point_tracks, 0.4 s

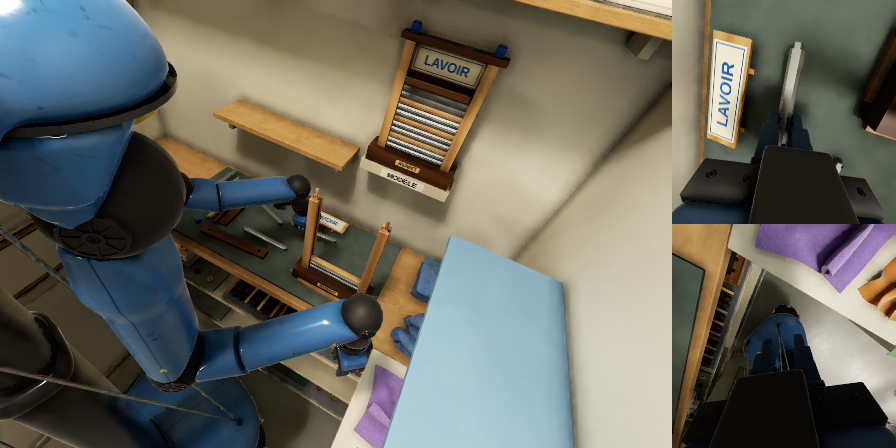R 11 318 706, -16 70 70, 21 72 -67, 26. L -83 21 1067, 12 56 82, -40 78 -48, 16. Base. Camera 1696, 15 -70 -70
0: (349.8, 339.6, 0.622)
1: (337.7, 352.3, 0.721)
2: (342.1, 373.0, 0.690)
10: (303.9, 208.2, 0.969)
11: (308.5, 233.3, 1.059)
12: (313.2, 224.9, 1.076)
base: (0.000, 0.000, 0.000)

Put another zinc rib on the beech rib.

0: (349.8, 339.8, 0.621)
1: (337.7, 352.4, 0.721)
2: (342.1, 373.1, 0.690)
10: (313.3, 196.2, 0.927)
11: (318.9, 221.1, 1.021)
12: (321.7, 216.3, 1.030)
